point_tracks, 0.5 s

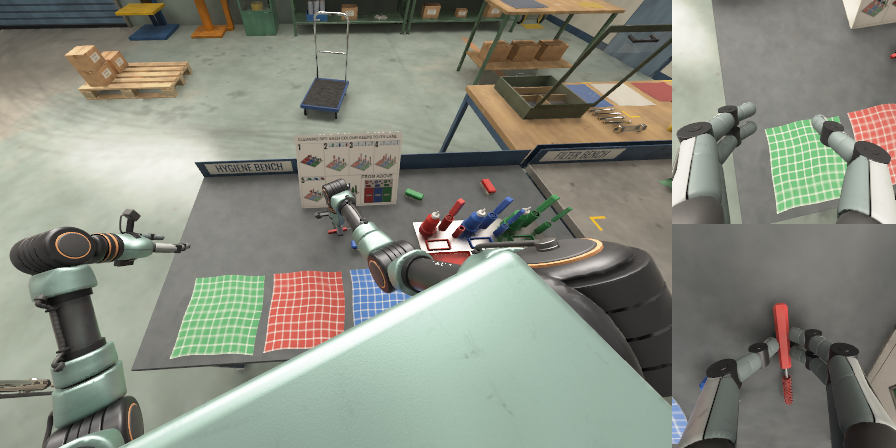R 10 21 913, 5 53 85, -18 -83 53, 9, tips 0 -14 146, 12 12 147, -12 13 146. L -451 54 611, 9 4 99, 98 15 -10, 61, tips 0 40 145, 12 -38 146, -12 -39 146. Base. Head -25 56. Camera 788, 0 -56 -83
0: (336.2, 211.2, 0.811)
1: (338.2, 231.1, 0.905)
2: (336.8, 225.0, 0.921)
3: (0.000, -0.014, 0.146)
4: (0.012, 0.012, 0.147)
5: (-0.012, 0.013, 0.146)
10: (124.6, 245.7, 0.492)
11: (183.5, 245.3, 0.607)
12: (156.3, 240.5, 0.615)
13: (0.000, 0.040, 0.145)
14: (0.012, -0.038, 0.146)
15: (-0.012, -0.039, 0.146)
base: (0.000, 0.000, 0.000)
head: (-0.435, 0.979)

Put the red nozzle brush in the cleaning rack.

0: (339.0, 203.6, 0.763)
1: (337.4, 223.0, 0.864)
2: (336.7, 218.5, 0.873)
3: (0.000, -0.003, 0.141)
4: (0.012, 0.003, 0.144)
5: (-0.012, 0.007, 0.144)
10: (124.7, 245.6, 0.492)
11: (183.6, 245.3, 0.607)
12: (156.3, 240.5, 0.615)
14: (0.012, -0.039, 0.146)
head: (-0.432, 0.978)
